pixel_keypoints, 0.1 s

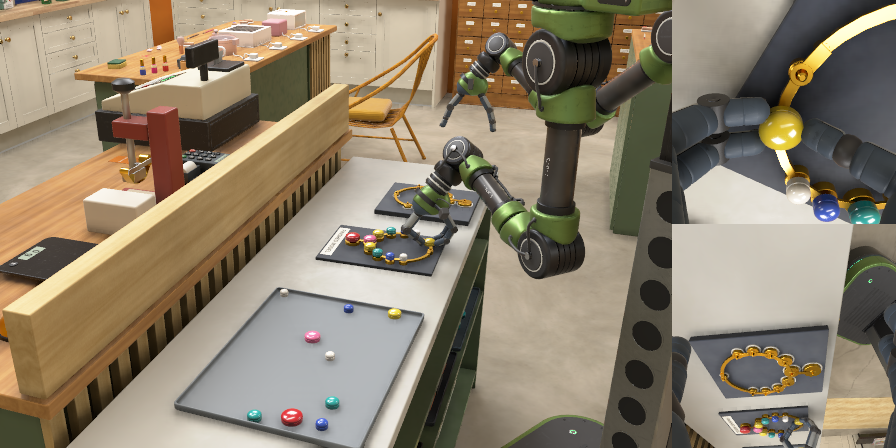R 392 -295 2174, -8 98 17, 95 13 -30, 126, tips 0 -75 146, 12 74 147, -12 74 147. L 226 51 1781, 0 91 41, -98 8 -18, 19, tips 0 19 129, 12 -17 130, -12 -18 130. Base. Camera 1608, 0 -91 -41

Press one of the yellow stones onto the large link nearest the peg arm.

R635289500 L594464501586532501596531500t500496499i500502500m500504499 B500500500
